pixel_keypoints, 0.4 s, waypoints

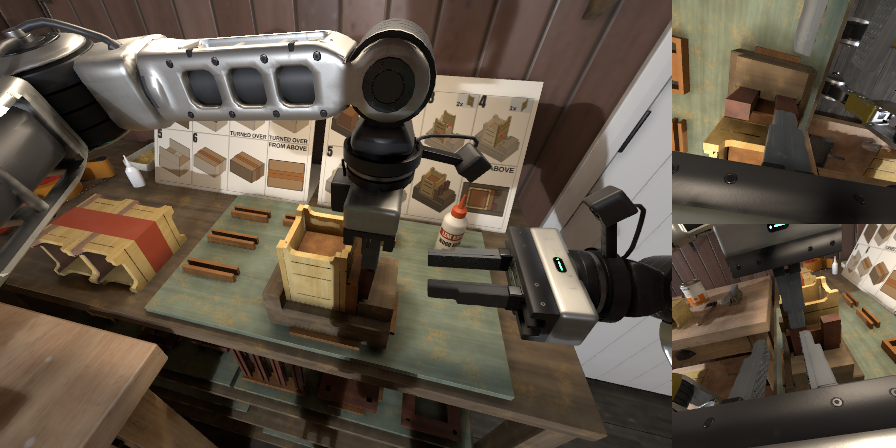R 114 54 319, -95 -2 30, 24 -66 72, 33. L 42 41 356, 0 74 67, -23 65 -72, 0. Base. Head 14 42. Camera 429, 0 -75 -67

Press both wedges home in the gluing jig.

R727582514602598511601544511 L541442547531570529533548538 B500500500
